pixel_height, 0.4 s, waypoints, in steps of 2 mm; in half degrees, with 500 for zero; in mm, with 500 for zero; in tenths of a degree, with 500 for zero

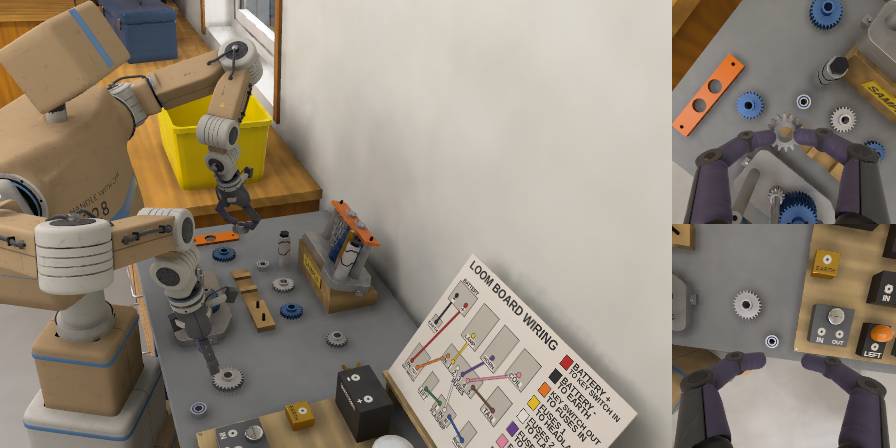R -184 842 890, 17 98 9, 47 0 -88, 36, tips 0 -27 130, 0 26 131. L -190 864 1411, 13 96 27, 90 0 -43, 18, tips 0 18 130, 0 -16 130. Base. Camera 1865, 3 51 86, 100 -7 0

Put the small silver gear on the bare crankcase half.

R207360511500500500501t500500500i500500500 L193246511500451501486t500485491i500522486 B500500500
